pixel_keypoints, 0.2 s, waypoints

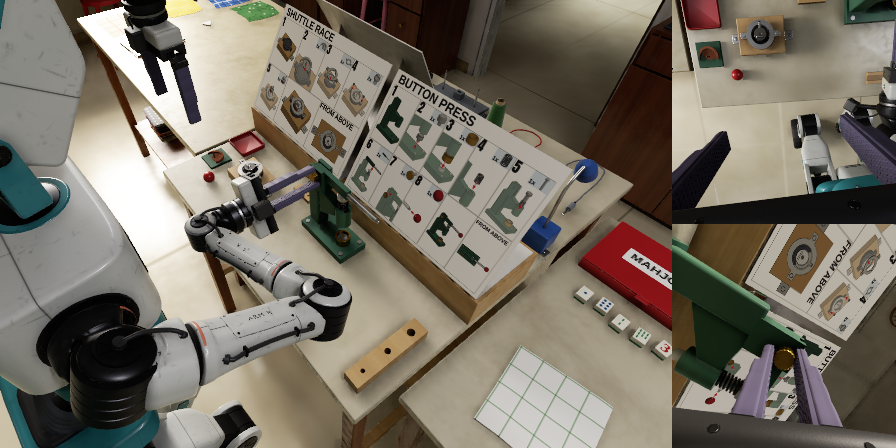R -56 -102 942, 79 -46 41, -25 -84 -48, 24. L -325 -249 870, 0 66 75, 67 56 -49, 128. Base. Camera 833, 0 -66 -75

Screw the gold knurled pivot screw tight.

R427465500475441498471418502 L322231500 B500500500
